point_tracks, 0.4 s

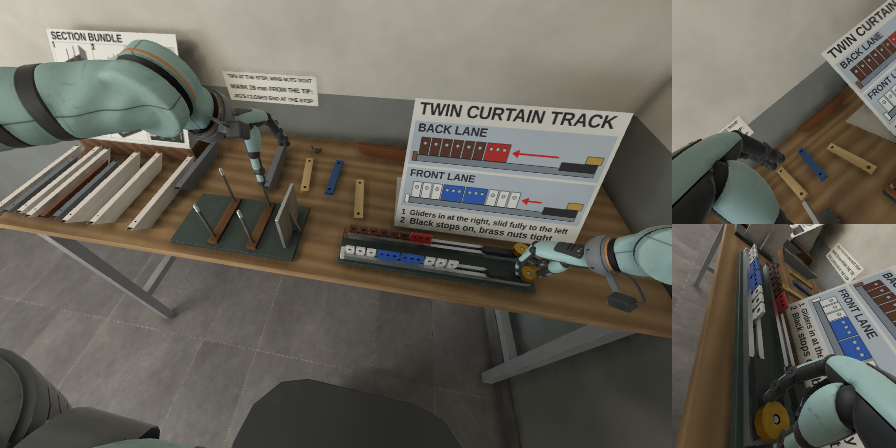R 400 100 548, 2 63 78, -63 -60 49, 5, tips -2 27 105, 27 53 105, 6 37 59. L -109 -113 463, 25 59 77, -28 81 -52, 81, tips 13 10 103, 18 -87 105, 4 -89 105. Base. Head 12 46. Camera 551, -2 -62 -78
0: (567.5, 237.7, 0.455)
1: (535.2, 275.9, 0.542)
2: (522.9, 267.4, 0.555)
3: (-0.002, 0.027, 0.105)
4: (0.027, 0.053, 0.105)
5: (0.006, 0.037, 0.059)
10: (235.2, 90.9, 0.370)
11: (260.1, 178.6, 0.436)
12: (283.3, 139.2, 0.489)
13: (0.013, 0.010, 0.103)
14: (0.018, -0.087, 0.105)
15: (0.004, -0.089, 0.105)
base: (0.000, 0.000, 0.000)
head: (0.201, 0.800)

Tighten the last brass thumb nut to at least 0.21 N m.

0: (567.2, 237.7, 0.455)
1: (533.6, 275.0, 0.544)
2: (524.0, 268.3, 0.554)
3: (0.011, 0.034, 0.103)
4: (0.019, 0.047, 0.102)
5: (0.005, 0.037, 0.059)
10: (235.1, 91.0, 0.370)
11: (260.1, 178.6, 0.436)
12: (283.2, 139.2, 0.489)
13: (0.013, 0.010, 0.104)
14: (0.018, -0.089, 0.105)
15: (0.004, -0.090, 0.105)
head: (0.204, 0.799)
